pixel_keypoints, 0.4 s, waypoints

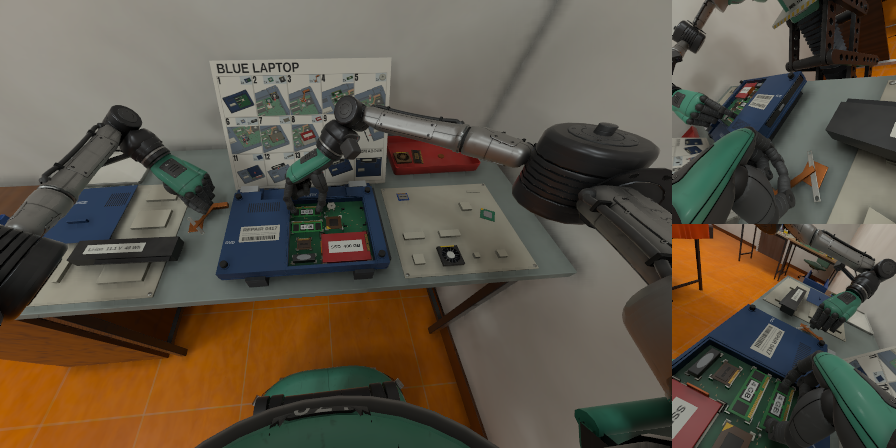R -68 -38 547, 1 78 63, -100 6 -6, 27, tips 16 19 125, 15 77 126, 6 45 63, -10 43 56, -22 42 51. L -329 -30 579, 7 63 78, -90 -30 32, 0, tips 18 -39 106, 19 -51 108, 7 -44 68, -10 -41 60, -22 -41 55. Base. Head -6 46. Camera 453, 1 -60 -80

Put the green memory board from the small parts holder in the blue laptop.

R466402500482473501459476499t500495500i500501500m500499511r500497509l501497509 L337421499363477500369481500t500498500i500501499m500500500r500500500l501500499 B500501500 E501497
